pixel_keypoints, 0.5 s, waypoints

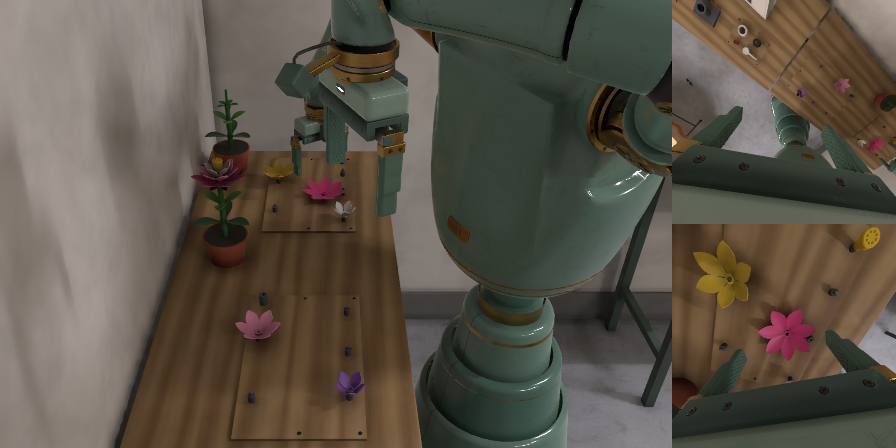R -37 -143 1578, -1 83 56, 84 -30 45, 110. L 25 -51 732, -1 83 56, -44 -51 74, 110. Base. Camera 858, 1 -83 -56

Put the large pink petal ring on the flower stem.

R491347500468427500512406499 L525273499496390500551472500 B500500500
